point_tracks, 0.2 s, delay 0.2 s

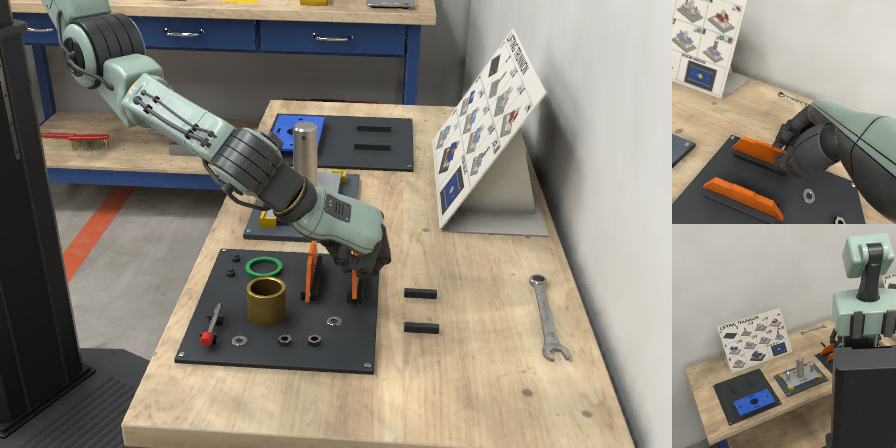R 28 59 1147, 7 66 75, 99 2 -11, 0, tips 20 46 148, 32 65 150, 9 66 149, -13 50 68. Base. Camera 1512, 1 -88 -47
0: (349.0, 208.7, 1.057)
1: (347.0, 262.4, 1.148)
2: (360.4, 262.7, 1.146)
3: (0.020, 0.046, 0.148)
4: (0.032, 0.065, 0.150)
5: (0.009, 0.066, 0.149)
6: (-0.013, 0.050, 0.068)
base: (0.000, 0.000, 0.000)

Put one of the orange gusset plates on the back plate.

0: (349.9, 197.0, 1.047)
1: (347.7, 252.0, 1.138)
2: (361.2, 252.3, 1.136)
3: (0.023, 0.075, 0.136)
4: (0.028, 0.050, 0.144)
5: (0.007, 0.053, 0.143)
6: (-0.014, 0.052, 0.067)
